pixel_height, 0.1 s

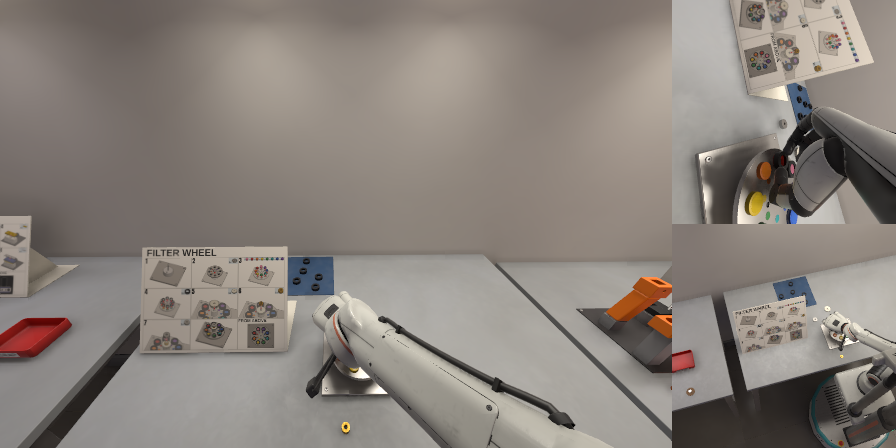R 22 572 403, 33 91 25, -60 0 80, 13, tips 24 42 155, 25 89 156, 9 63 96, -14 59 85, -30 57 77. Base. Camera 629, 0 47 88, 100 0 0

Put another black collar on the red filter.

R343338057500500500497t500502499i500498499m500500500r500500500l501500500 B500500500
